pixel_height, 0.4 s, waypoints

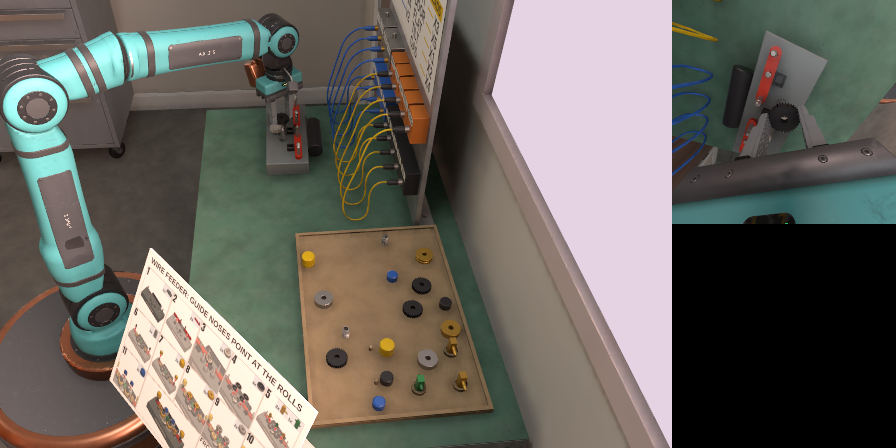R -126 891 1275, 0 100 -1, -77 0 -64, 39. Base. Camera 1018, 1 71 70, 100 -2 0

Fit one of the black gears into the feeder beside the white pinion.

R280116113501500500490 B500500500
